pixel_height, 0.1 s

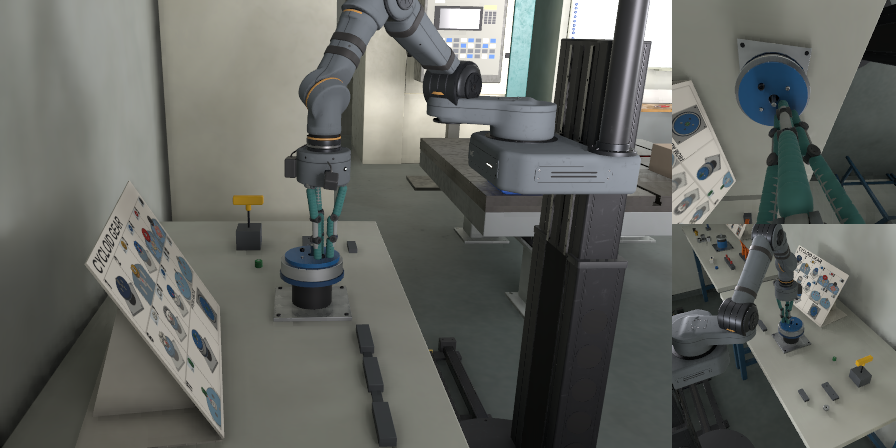R -19 410 1135, 0 100 0, 61 0 79, 13. Base. Camera 532, 0 30 95, 100 -2 0

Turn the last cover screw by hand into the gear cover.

R322250123500448500500 B500500500
